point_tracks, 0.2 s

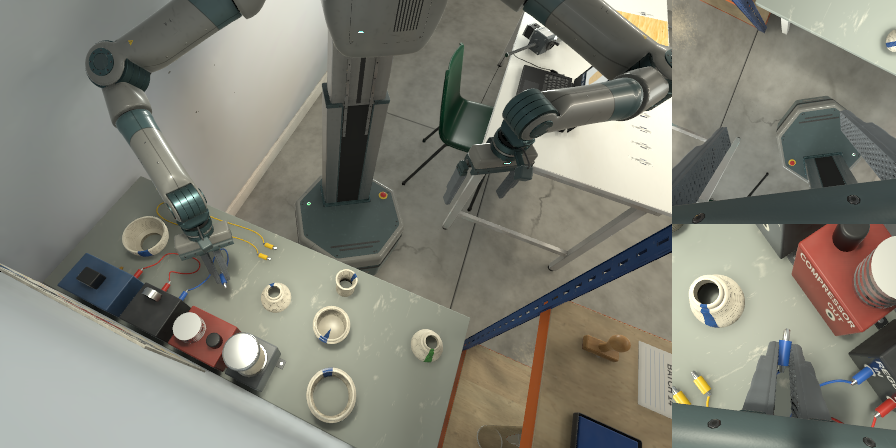R -313 144 955, 9 74 67, -92 31 -22, 13. L 341 -71 855, -3 49 87, -99 12 -10, 128. Base. Camera 1034, 4 -49 -87
0: (206.3, 245.0, 0.875)
1: (227.1, 273.4, 0.959)
2: (215.1, 277.5, 0.952)
10: (495.0, 162.8, 0.750)
11: (445.0, 197.3, 0.847)
12: (502.0, 190.8, 0.863)
base: (0.000, 0.000, 0.000)

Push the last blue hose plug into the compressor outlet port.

0: (207.7, 252.3, 0.866)
1: (220.9, 283.2, 0.945)
2: (213.4, 283.4, 0.944)
10: (495.0, 162.9, 0.750)
11: (445.0, 197.3, 0.847)
12: (501.9, 190.8, 0.863)
